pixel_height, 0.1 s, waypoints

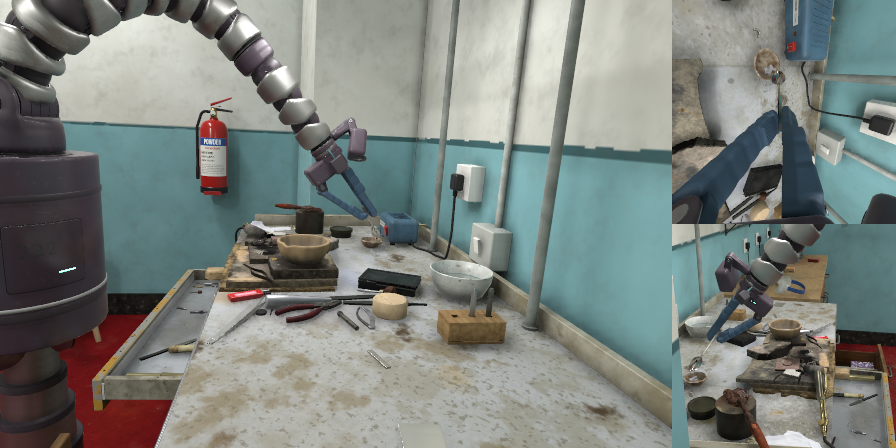R 93 194 1077, 61 78 11, 75 -62 25, 8. Camera 304, 1 20 98, 100 -5 0

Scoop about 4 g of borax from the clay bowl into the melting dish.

R370210114483484490492
